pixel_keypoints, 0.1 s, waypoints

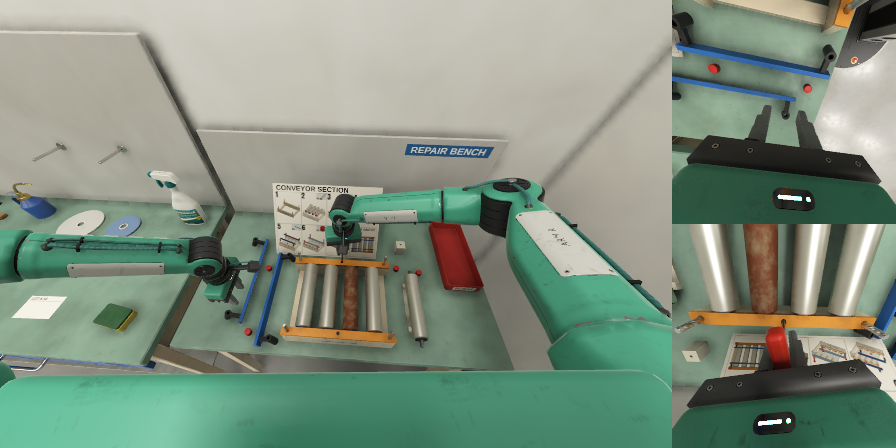R 22 96 790, 0 65 76, -99 11 -10, 15. L -296 208 668, 1 65 76, -7 76 -64, 37. Base. Camera 1674, 0 -65 -76

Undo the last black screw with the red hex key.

R506507500507537503503541497 L385574500397616500404589500 B500500500
